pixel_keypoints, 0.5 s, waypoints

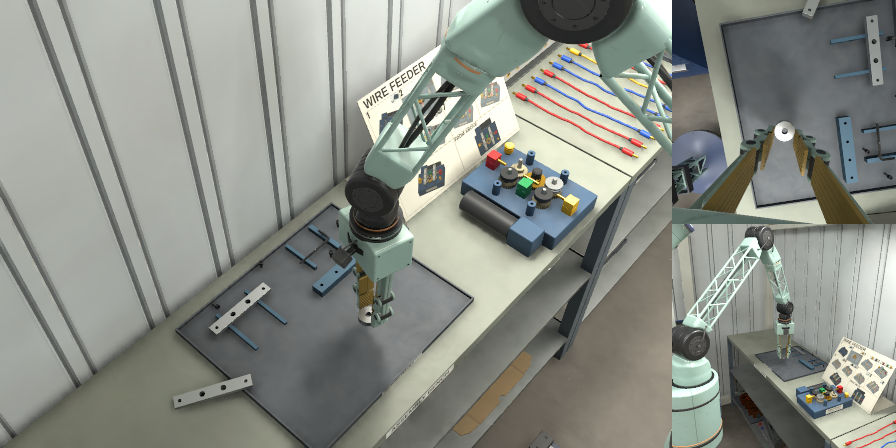R 69 157 1484, 1 66 75, -50 -64 58, 38. Base. Camera 2099, -3 -65 -76

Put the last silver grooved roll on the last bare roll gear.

R599461553599525559591517542 B500500500
